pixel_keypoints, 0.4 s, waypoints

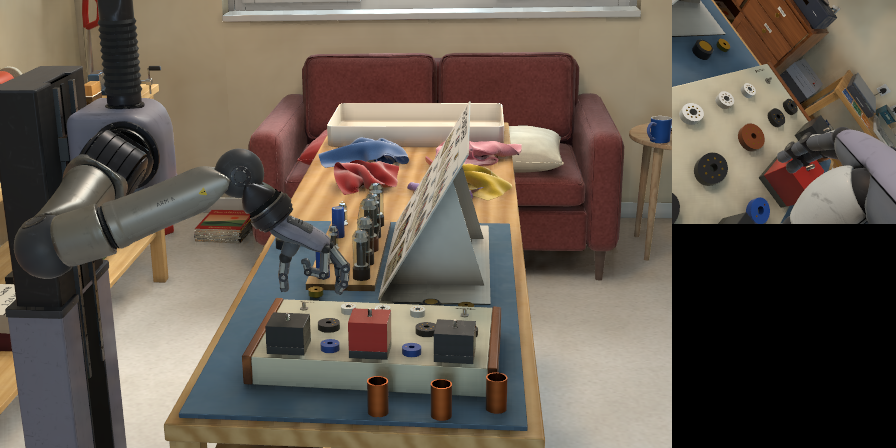R -36 90 1566, 2 94 33, 100 0 -5, 67, tips 13 0 104, 20 79 105, 6 80 106, -8 34 55. Base. Camera 718, -3 -95 -31

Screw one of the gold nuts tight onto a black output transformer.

R566439566541553556590544572i500500500m500500500r500500499 B500500500
